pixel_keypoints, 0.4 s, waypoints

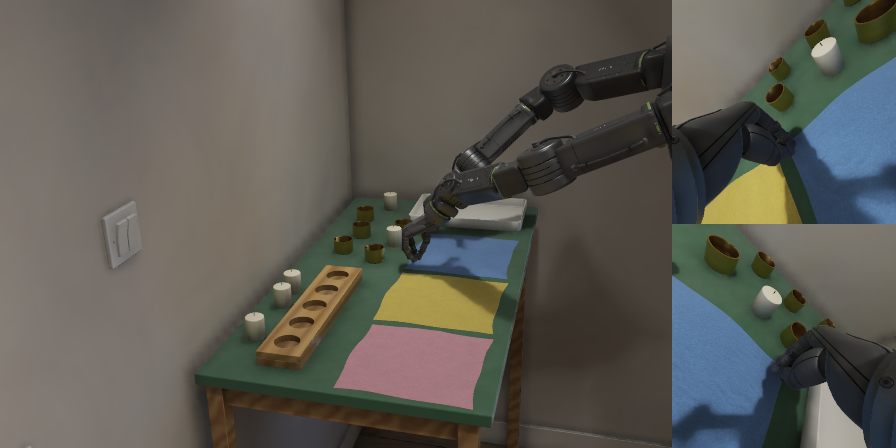R 267 8 2013, 4 94 35, -95 -7 32, 0, tips 12 43 100, 20 40 105, 4 37 103, -11 42 102, -23 44 92. L 197 77 1830, 4 94 35, 95 7 -31, 0, tips 12 -35 104, 18 -42 106, 4 -41 105, -10 -42 103, -23 -44 91. Base. Camera 749, -5 -94 -35

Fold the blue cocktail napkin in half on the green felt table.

R599441500610505496586503504t496464502i503534502m498535504r499528502l499528501 L580477500598548494563544506t500540501i501458500m499459502r499459501l499461497 B500500500
